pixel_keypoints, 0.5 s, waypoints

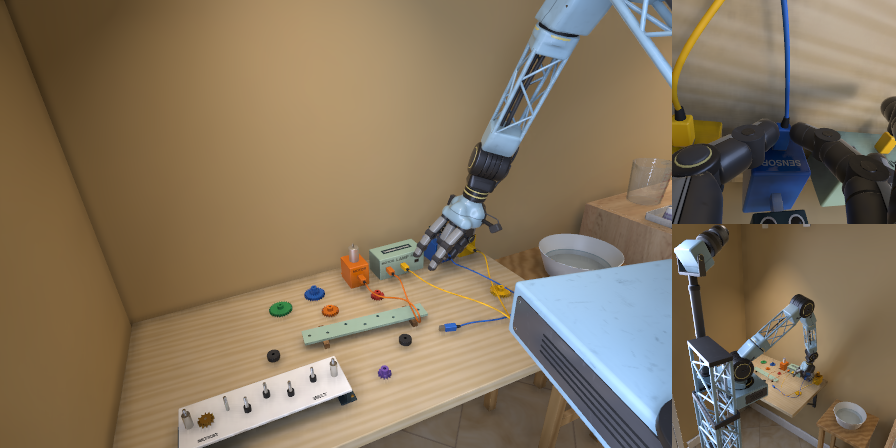R 322 80 1082, -21 84 49, -84 11 -54, 9, tips 0 -17 176, 30 94 176, 0 15 178, -30 94 177. Camera 610, -7 -90 -43

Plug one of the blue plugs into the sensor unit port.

R627488498614540497609543501t500506498i500500500m500489496
